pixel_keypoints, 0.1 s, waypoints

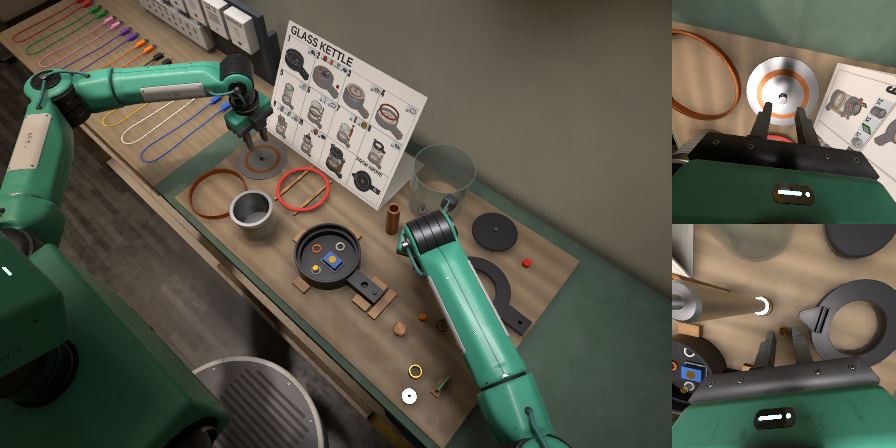R 193 74 929, 16 26 95, 93 28 -23, 25. L -205 -215 1113, 5 51 86, 69 -64 34, 34. Base. Camera 916, -6 -51 -86

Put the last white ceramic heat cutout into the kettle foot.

R588538519 L410324500429367500413384500 B500500500
